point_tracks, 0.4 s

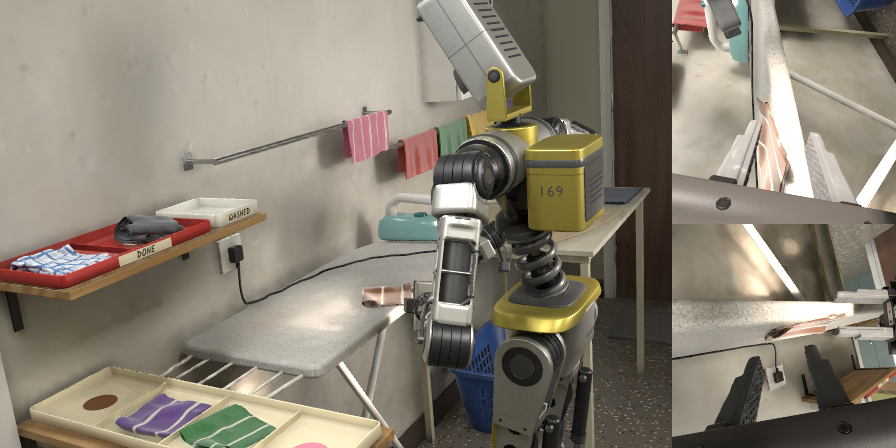R 272 108 1921, -85 53 -8, 22 21 -95, 40. L 192 187 1826, -10 1 100, -4 100 -2, 42. Base. Camera 1513, -10 -97 -24
0: (482.7, 240.7, 1.930)
1: (439.0, 263.0, 1.949)
2: (447.3, 269.2, 1.892)
10: (425.8, 305.9, 1.706)
11: (414.5, 314.1, 1.825)
12: (415.6, 288.0, 1.826)
base: (0.000, 0.000, 0.000)

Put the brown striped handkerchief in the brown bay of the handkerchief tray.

10: (424.5, 305.4, 1.706)
11: (413.3, 313.6, 1.825)
12: (414.4, 287.6, 1.826)
